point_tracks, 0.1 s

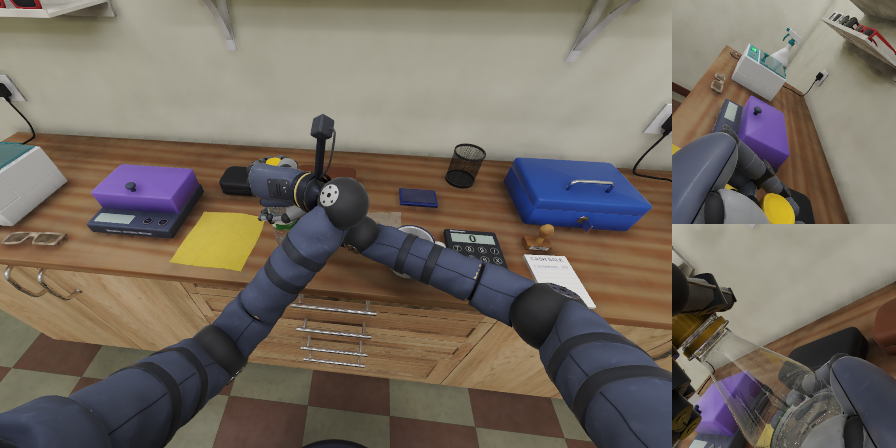R -153 -33 625, -98 16 8, -7 -73 68, 17, tips 15 21 123, 20 58 122, 5 48 124, -13 55 120, -28 72 109. L -124 -121 557, -16 -47 87, 99 -12 11, 2, tips 17 -31 123, 18 -49 122, 6 -47 61, -10 -43 56, -22 -41 51. Camera 1368, 0 -69 -72
0: (318.5, 198.2, 0.616)
1: (263.5, 213.6, 0.612)
2: (265.2, 201.8, 0.637)
3: (0.015, 0.021, 0.123)
4: (0.020, 0.058, 0.122)
5: (0.005, 0.048, 0.124)
6: (-0.013, 0.055, 0.120)
7: (-0.028, 0.072, 0.109)
10: (268.1, 181.8, 0.453)
11: (276.4, 160.0, 0.558)
12: (265.0, 161.1, 0.556)
13: (0.017, -0.031, 0.123)
14: (0.018, -0.049, 0.122)
15: (0.006, -0.047, 0.061)
16: (-0.010, -0.043, 0.056)
17: (-0.022, -0.041, 0.051)

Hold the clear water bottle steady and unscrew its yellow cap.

0: (317.9, 198.1, 0.615)
1: (263.3, 211.3, 0.617)
2: (264.3, 204.3, 0.632)
3: (0.017, 0.051, 0.116)
4: (0.020, 0.051, 0.120)
5: (0.005, 0.034, 0.116)
6: (-0.012, 0.050, 0.118)
7: (-0.027, 0.071, 0.109)
10: (269.2, 181.9, 0.451)
11: (276.8, 160.1, 0.557)
12: (266.3, 161.1, 0.554)
13: (0.018, -0.038, 0.120)
14: (0.019, -0.044, 0.119)
15: (0.006, -0.047, 0.062)
17: (-0.021, -0.041, 0.051)
